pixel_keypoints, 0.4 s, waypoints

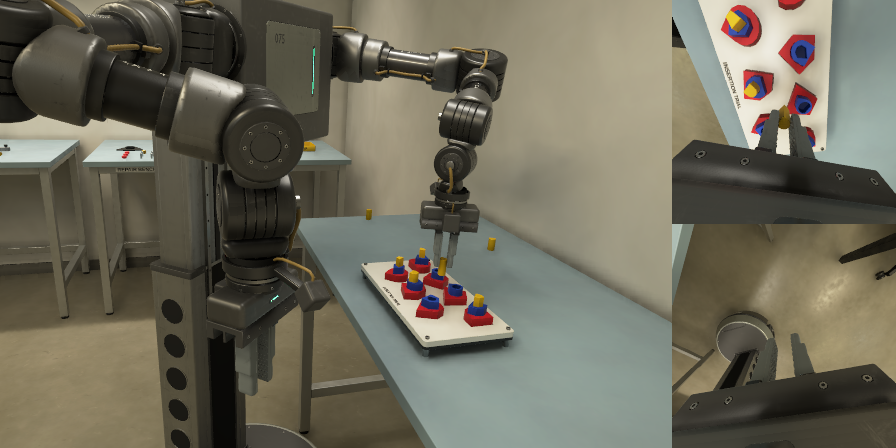R -93 177 576, -5 95 31, -44 26 -86, 20. L 223 76 1030, -5 95 31, 99 8 -7, 15. Base. Camera 1357, 4 -95 -31

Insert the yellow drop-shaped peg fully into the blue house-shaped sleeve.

R419586501 L605487439606574444591574438 B500500500
